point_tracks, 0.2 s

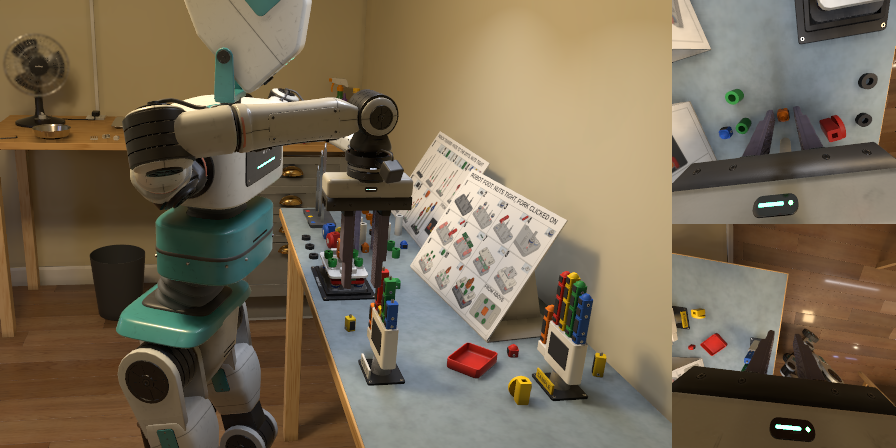R 39 85 1109, -5 94 32, -98 2 -19, 36. L 80 60 1966, -5 95 32, -98 1 -18, 36. Base. Camera 1553, 5 -95 -32
0: (365.1, 204.0, 1.070)
1: (377.6, 277.0, 1.114)
2: (342.8, 278.1, 1.103)
10: (366.6, 203.1, 1.928)
11: (353.9, 244.8, 1.961)
12: (373.8, 244.5, 1.972)
base: (0.000, 0.000, 0.000)

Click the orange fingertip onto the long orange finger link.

0: (365.3, 204.1, 1.070)
1: (377.7, 277.2, 1.114)
2: (342.9, 278.2, 1.103)
10: (366.6, 203.1, 1.927)
11: (360.2, 244.7, 1.964)
12: (367.4, 244.6, 1.967)
